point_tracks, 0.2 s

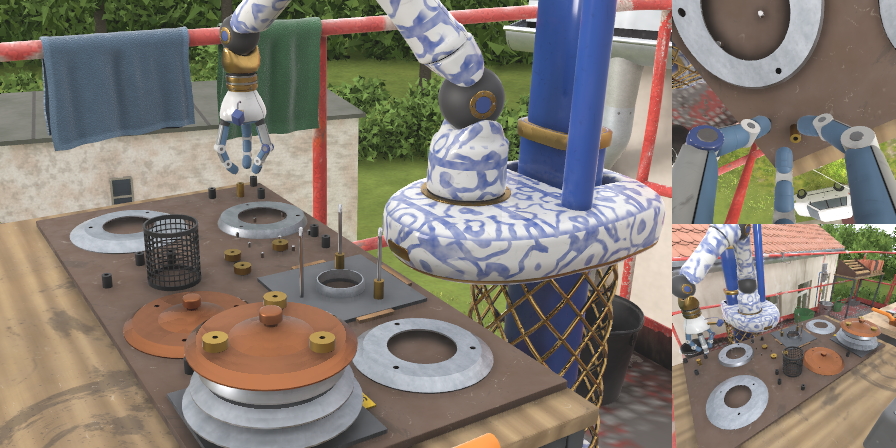R -177 -116 1604, 1 94 35, -87 -17 46, 31, tips 0 -24 147, 20 12 147, -20 12 147. Base. Camera 1361, 0 -93 -36
0: (241.8, 103.1, 1.562)
1: (255.3, 165.6, 1.593)
2: (234.0, 162.1, 1.616)
3: (0.000, -0.024, 0.147)
4: (0.020, 0.012, 0.147)
5: (-0.020, 0.012, 0.147)
base: (0.000, 0.000, 0.000)

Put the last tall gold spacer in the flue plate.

0: (236.5, 105.5, 1.591)
1: (249.4, 166.8, 1.622)
2: (228.6, 163.1, 1.646)
4: (0.020, 0.011, 0.147)
